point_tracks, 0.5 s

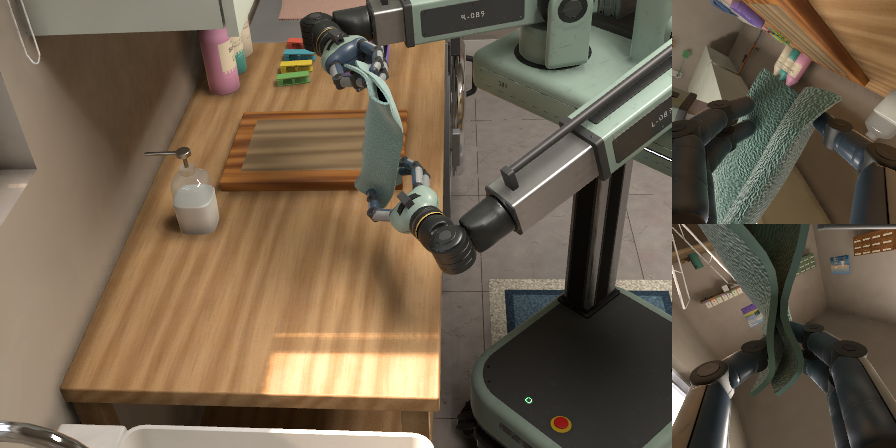R 57 -243 1420, 37 47 -80, 85 -52 9, 2, tips 0 -13 146, 12 7 148, -12 6 147. L 92 -75 1538, -37 -47 80, -73 68 6, 50, tips 0 34 146, 12 -33 146, -12 -33 147. Camera 1051, -9 -78 -62
0: (342.2, 52.5, 1.516)
1: (364.2, 78.9, 1.419)
2: (375.4, 72.3, 1.421)
3: (0.000, -0.013, 0.146)
4: (0.012, 0.007, 0.148)
5: (-0.012, 0.006, 0.147)
10: (416.2, 211.9, 1.442)
11: (371.9, 194.3, 1.540)
12: (401.0, 167.5, 1.536)
13: (0.000, 0.034, 0.146)
14: (0.012, -0.033, 0.146)
15: (-0.012, -0.033, 0.147)

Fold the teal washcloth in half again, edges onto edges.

0: (342.2, 52.7, 1.516)
1: (364.7, 78.7, 1.419)
2: (375.0, 72.6, 1.421)
3: (0.000, -0.001, 0.142)
4: (0.012, -0.003, 0.144)
5: (-0.012, -0.002, 0.144)
10: (416.3, 211.9, 1.442)
11: (371.9, 194.3, 1.540)
12: (401.1, 167.5, 1.536)
13: (0.000, 0.035, 0.146)
14: (0.012, -0.033, 0.147)
